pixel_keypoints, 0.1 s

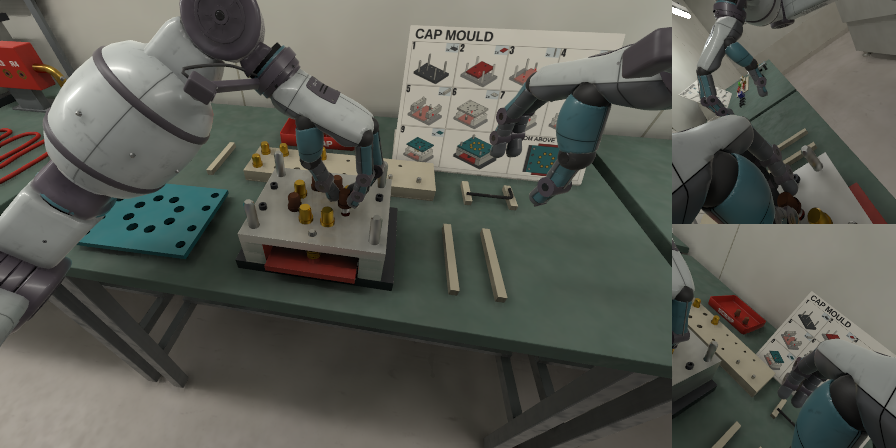R 244 -74 390, -1 63 78, -9 -77 63, 70, tips 22 13 153, 33 103 155, 9 103 154. L 14 -49 451, 12 73 68, -98 -3 21, 9, tips 21 -41 153, 34 -72 155, 9 -68 153. Base. Camera 412, 0 -72 -70

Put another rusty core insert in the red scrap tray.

R746272500705452496669381504t500500500i500500500m500500500 L498282458502412464515412470t501490498i499506498m500503499 B500500500
